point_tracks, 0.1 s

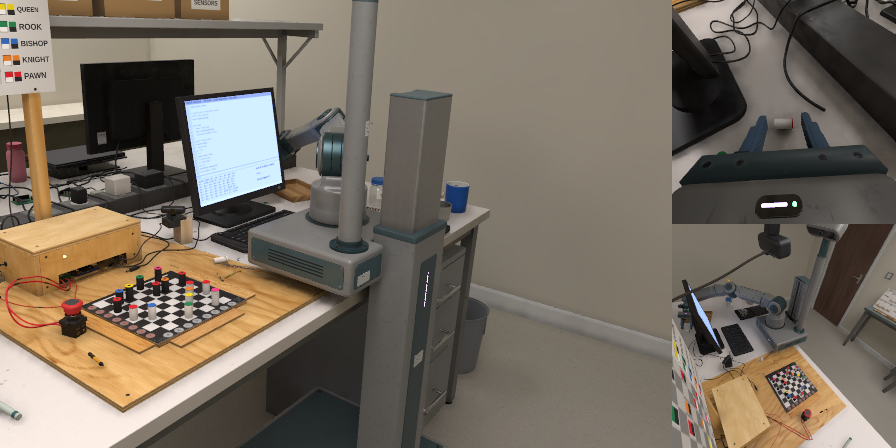R -321 -130 2170, -68 72 -14, -50 -31 81, 48. Base. Camera 622, 6 -94 -33
0: (267.2, 161.5, 2.187)
1: (247.3, 188.4, 2.143)
2: (239.9, 183.3, 2.198)
base: (0.000, 0.000, 0.000)

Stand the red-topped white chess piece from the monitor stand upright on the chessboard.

0: (266.4, 164.8, 2.188)
1: (246.4, 191.6, 2.144)
2: (239.1, 186.4, 2.200)
